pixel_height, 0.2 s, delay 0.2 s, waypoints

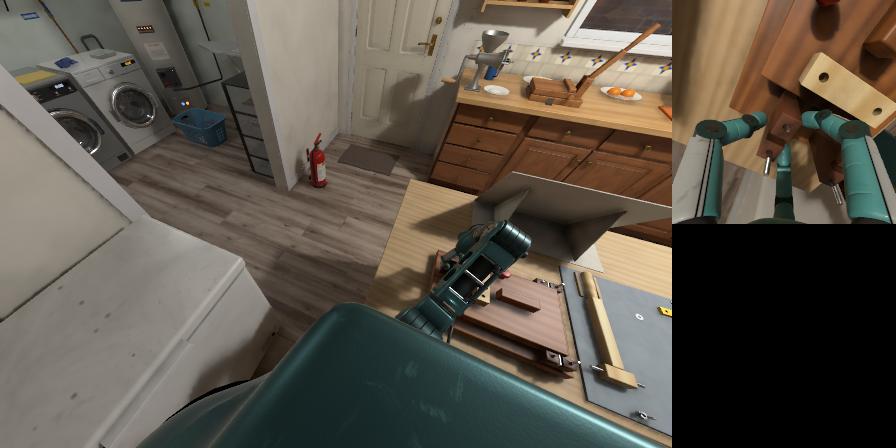R 363 597 326, 0 100 3, -42 3 -91, 46, tips 0 -31 152, 27 16 152, -27 15 153. Base. Head -64 51. Camera 695, 0 78 63, 100 0 0

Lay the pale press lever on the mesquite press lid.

R462257134500500500501i500500500m500500500 B500500500 E500500
